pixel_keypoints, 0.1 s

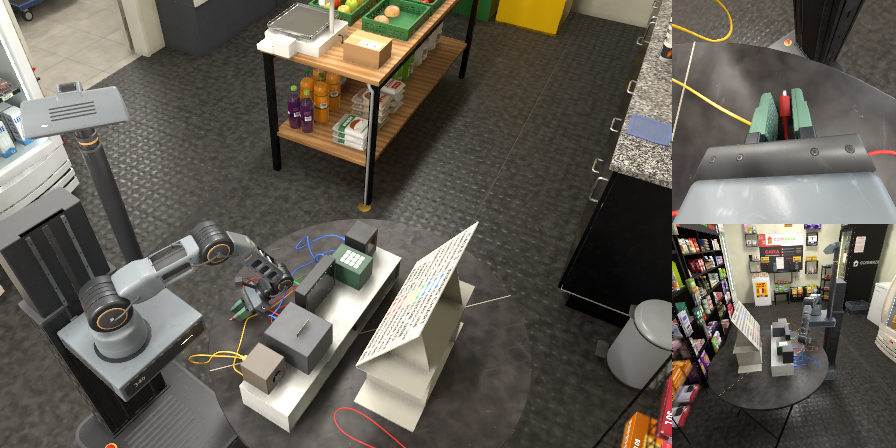R -323 295 1818, -76 64 12, -45 -65 62, 21. Base. Camera 1535, 1 -70 -72

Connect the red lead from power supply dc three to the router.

R429598500403636504401629497 B500500500
